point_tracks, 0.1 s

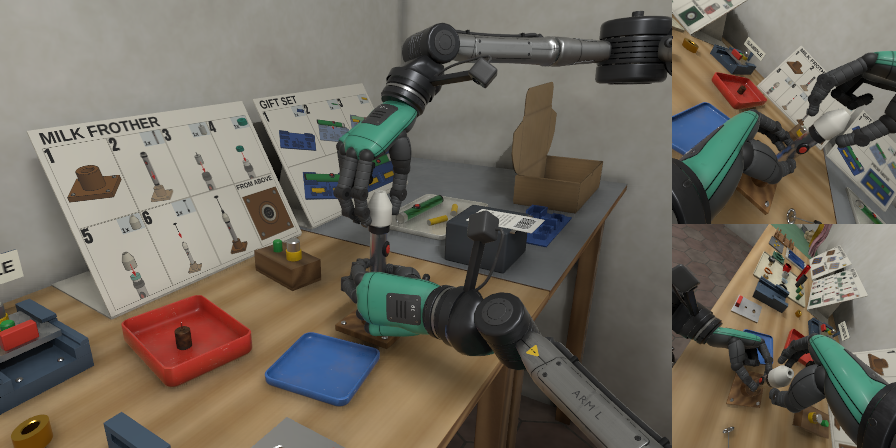R 54 -18 667, 2 94 34, -79 23 -57, 40, tips 15 19 124, 23 74 125, 6 75 125, -10 40 66, -22 39 60. L 54 63 688, -6 -17 98, 100 -4 5, 17, tips 15 -28 124, 24 -60 126, 6 -61 125, -10 -43 56, -22 -41 51. Base. Camera 383, -2 -94 -34
0: (377.3, 115.2, 0.626)
1: (393.8, 204.0, 0.684)
2: (359.3, 214.0, 0.650)
3: (0.015, 0.019, 0.124)
4: (0.023, 0.074, 0.125)
5: (0.006, 0.075, 0.125)
6: (-0.010, 0.040, 0.066)
7: (-0.022, 0.039, 0.060)
10: (390.3, 297.6, 0.570)
11: (389.3, 269.1, 0.689)
12: (361.8, 270.5, 0.687)
13: (0.015, -0.028, 0.124)
14: (0.024, -0.060, 0.126)
15: (0.006, -0.061, 0.125)
16: (-0.010, -0.043, 0.056)
17: (-0.022, -0.041, 0.051)
base: (0.000, 0.000, 0.000)

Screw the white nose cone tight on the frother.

0: (377.1, 115.5, 0.626)
1: (385.9, 202.7, 0.692)
2: (367.3, 216.2, 0.642)
4: (0.024, 0.075, 0.126)
7: (-0.021, 0.039, 0.060)
10: (390.2, 297.7, 0.570)
11: (383.5, 269.4, 0.689)
12: (367.5, 270.2, 0.688)
13: (0.017, -0.048, 0.118)
14: (0.022, -0.049, 0.123)
15: (0.006, -0.053, 0.121)
16: (-0.011, -0.043, 0.056)
17: (-0.021, -0.041, 0.051)
